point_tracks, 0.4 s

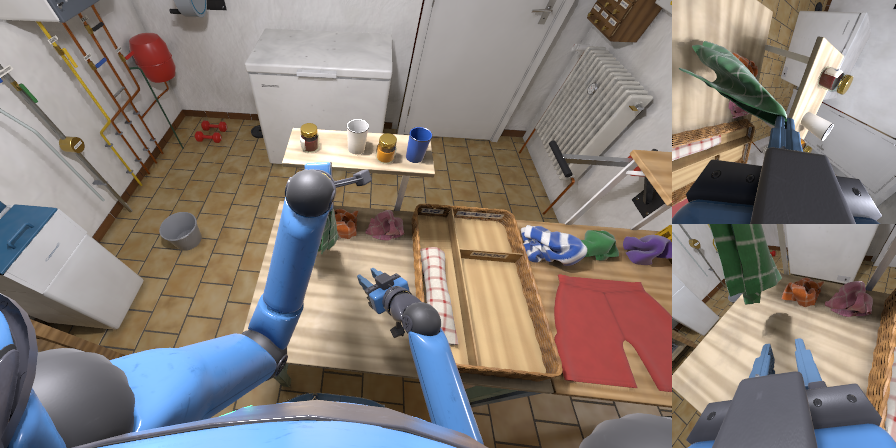R 88 145 793, -39 -24 89, 88 -39 28, 32. L -25 -95 680, 7 -21 98, -4 -98 -20, 2. Base. Head 6 54. Camera 918, 0 -58 -81
0: (392.1, 296.8, 0.686)
1: (359.1, 280.5, 0.786)
2: (375.4, 272.1, 0.800)
10: (317.6, 186.8, 0.563)
11: (323.9, 177.7, 0.678)
12: (324.3, 187.1, 0.683)
base: (0.000, 0.000, 0.000)
head: (0.100, 0.946)

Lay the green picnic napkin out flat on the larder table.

0: (373.6, 299.5, 0.688)
1: (350.2, 275.8, 0.794)
2: (368.5, 271.4, 0.801)
10: (332.8, 184.0, 0.569)
11: (332.7, 175.3, 0.684)
12: (333.6, 183.9, 0.689)
